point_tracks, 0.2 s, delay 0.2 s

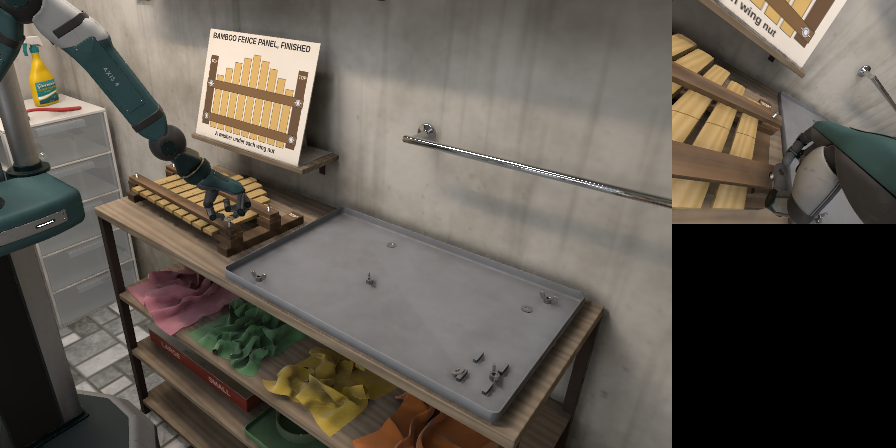R -250 -8 1251, 0 89 46, 95 -14 28, 8, tips 18 30 107, 18 62 108, 6 44 64. Base. Camera 650, 0 -89 -46
0: (224.1, 172.0, 1.197)
1: (222.6, 220.4, 1.247)
2: (234.7, 218.8, 1.255)
3: (0.018, 0.030, 0.107)
4: (0.018, 0.062, 0.108)
5: (0.006, 0.044, 0.064)
base: (0.000, 0.000, 0.000)

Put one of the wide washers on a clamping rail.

0: (224.6, 173.2, 1.199)
1: (225.1, 221.3, 1.251)
2: (233.6, 220.1, 1.256)
3: (0.018, 0.033, 0.105)
4: (0.019, 0.057, 0.106)
5: (0.006, 0.044, 0.065)
